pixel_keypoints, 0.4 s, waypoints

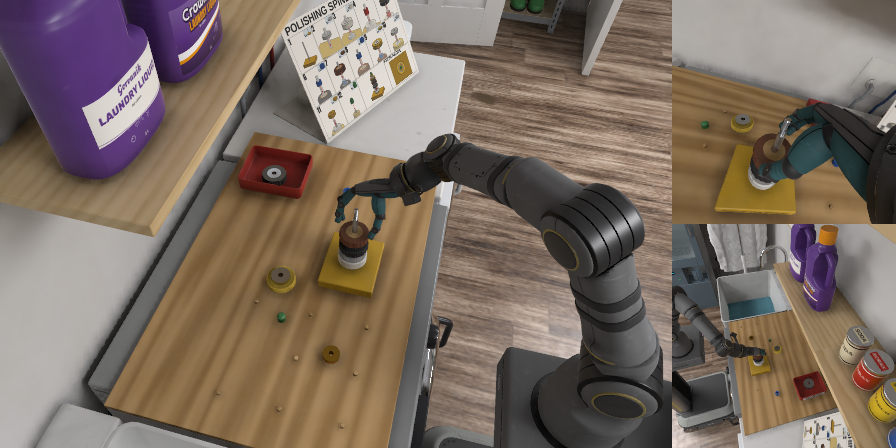R 39 2 990, -29 84 45, -81 -47 35, 57, tips 14 6 104, 20 76 106, 5 75 105. Base. Camera 902, 3 -64 -76

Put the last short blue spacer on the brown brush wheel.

R544367448544476448503442456t499493500i500505500m500506500 B500500500
